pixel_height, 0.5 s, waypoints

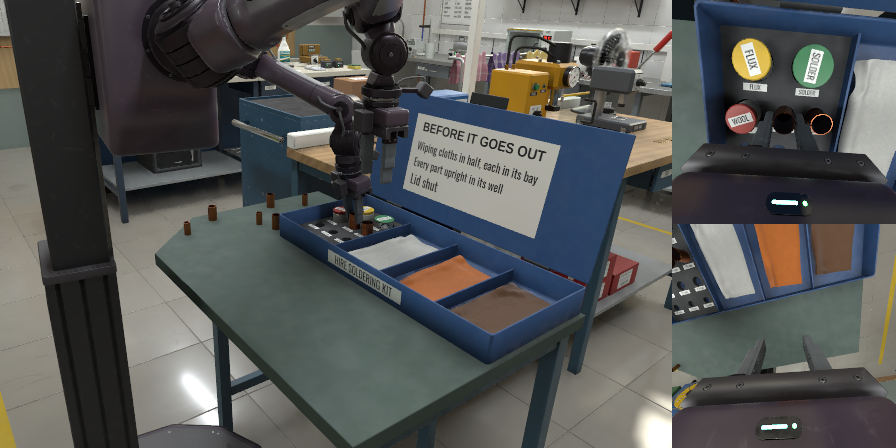R 82 280 951, -1 100 0, 49 0 -87, 53. L 64 511 1319, 14 98 11, 60 1 -80, 29. Base. Camera 562, 1 37 93, 100 -3 0

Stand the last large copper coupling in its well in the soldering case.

R375171282500500500500 L353219043500500500498 B500500500
